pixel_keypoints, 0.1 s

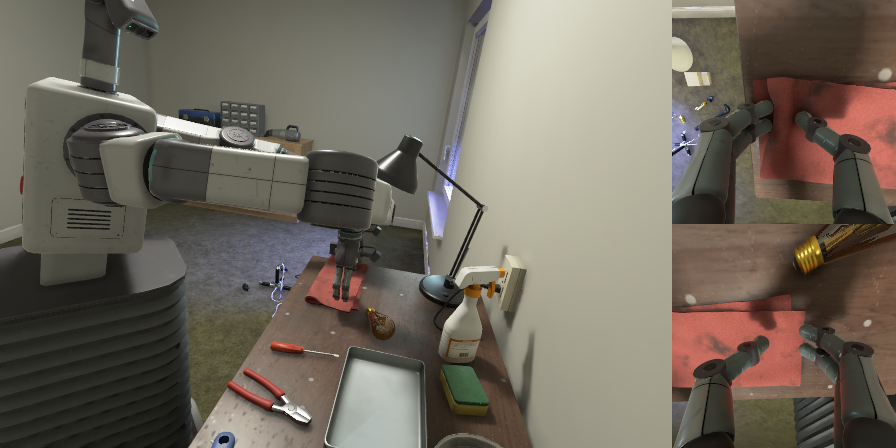R 19 176 941, -9 93 35, -21 33 -92, 33, tips 0 -25 145, 12 24 147, -12 24 146. L 62 127 1157, 4 93 37, -25 37 -89, 25, tips 0 22 145, 12 -20 147, -12 -21 147. Camera 1297, 9 -93 -35

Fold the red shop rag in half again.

R511537500508592496504605504t500499501i500500500m500500500 L517507497517562502519554494t500496501i500506500m500505500
